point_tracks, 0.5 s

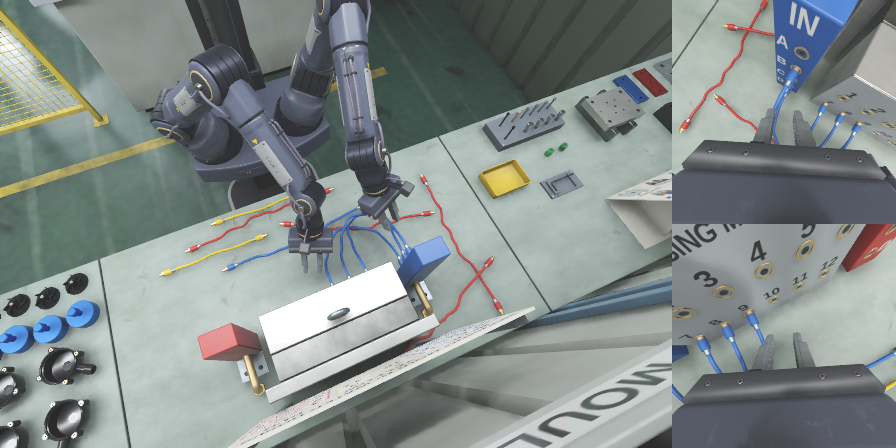R -64 119 926, 0 80 60, -100 0 -1, 26. L 143 -7 883, 36 64 68, -66 69 -30, 26. Base. Camera 1019, 1 -38 -92
0: (309.6, 232.4, 0.854)
1: (320.0, 266.7, 0.927)
2: (303.0, 266.8, 0.926)
10: (377.2, 187.4, 0.802)
11: (384.5, 226.5, 0.876)
12: (395.5, 214.4, 0.890)
base: (0.000, 0.000, 0.000)

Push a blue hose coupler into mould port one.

0: (284.1, 229.3, 0.852)
1: (288.6, 265.6, 0.923)
2: (272.9, 260.2, 0.928)
10: (352.6, 182.8, 0.816)
11: (369.2, 216.4, 0.896)
12: (374.4, 201.5, 0.913)
